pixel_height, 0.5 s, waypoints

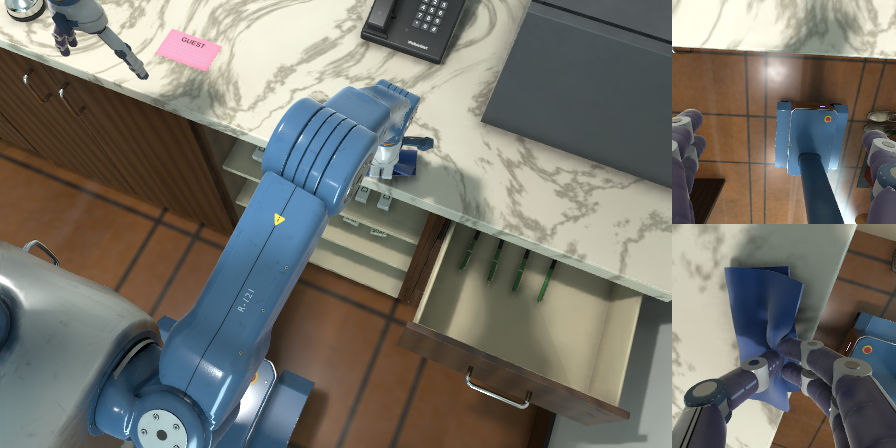R 89 955 538, 1 99 15, -7 15 -99, 0, tips 0 -10 146, 12 4 147, -12 5 147. L -401 786 650, 0 100 0, 92 0 -40, 126, tips 0 75 145, 12 -74 147, -12 -74 147. Camera 1208, 0 92 39, 100 0 0

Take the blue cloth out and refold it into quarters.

R379166246502500499501t500513494i500491496m500491496 L102057422500500500500
